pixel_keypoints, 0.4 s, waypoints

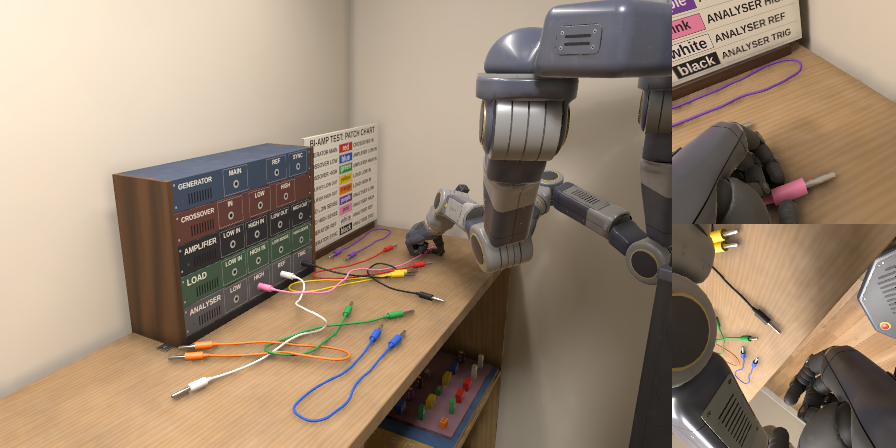R 338 6 1162, -63 -5 -77, -27 95 16, 12, tips 17 28 107, 17 66 108, 6 44 75, -10 40 66, -21 39 60. L 253 81 1460, 29 76 58, 76 18 -62, 8, tips 18 -30 106, 18 -63 108, 6 -44 74, -10 -40 66, -21 -39 60. Base. Camera 1311, -1 -96 -28

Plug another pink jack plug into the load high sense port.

R675506500657492500652513500i500500500m500500500r500500500l500500500 L583495500595546502588543498t500497500i500506500m500500500r500500500l500500500 B500500500
